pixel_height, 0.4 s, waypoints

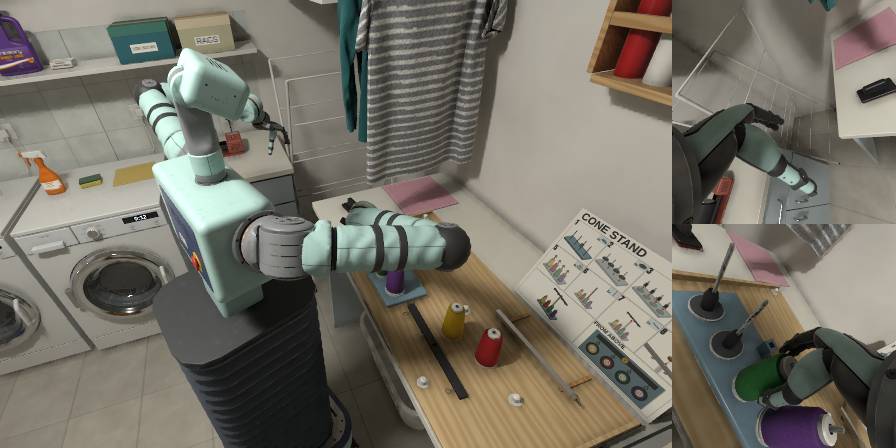R 105 737 831, 0 100 0, 78 0 62, 59, tips 13 3 104, 20 74 106, 5 74 105. L -244 571 1248, 0 100 0, -54 0 -84, 81, tips 13 10 103, 18 -89 104, 3 -90 105. Base. Camera 861, -3 60 80, 100 6 0

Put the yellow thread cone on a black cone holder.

R384246137500500500501t500500500i500502500m500502500 L278146290t500500500
